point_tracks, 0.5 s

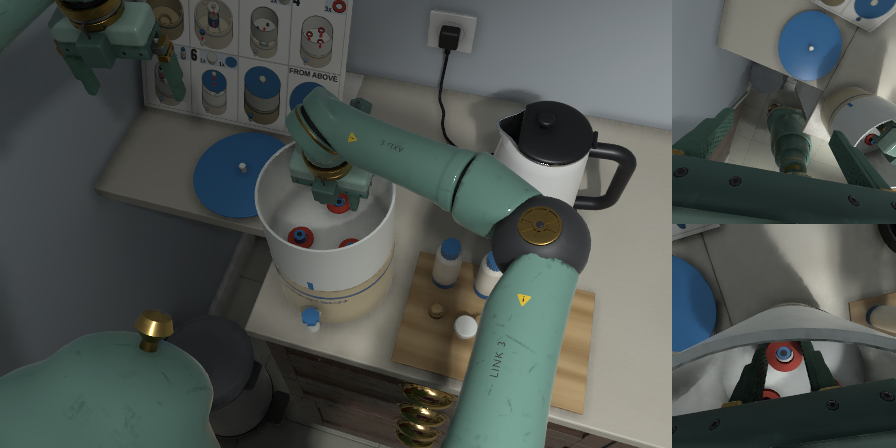R 4 -39 908, 10 39 92, 95 23 -19, 39. L -265 -180 780, 6 50 86, 99 9 -12, 110. Camera 919, -6 -50 -86
0: (329.8, 159.9, 0.798)
1: (319.7, 193.6, 0.914)
2: (356.4, 202.1, 0.903)
10: (96.7, 11.9, 0.676)
11: (181.0, 89.1, 0.772)
12: (87.3, 82.7, 0.788)

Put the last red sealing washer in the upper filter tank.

0: (330.4, 161.8, 0.802)
1: (321.7, 195.5, 0.917)
2: (355.3, 203.2, 0.907)
10: (96.7, 12.1, 0.676)
11: (181.0, 89.2, 0.772)
12: (87.4, 82.8, 0.788)
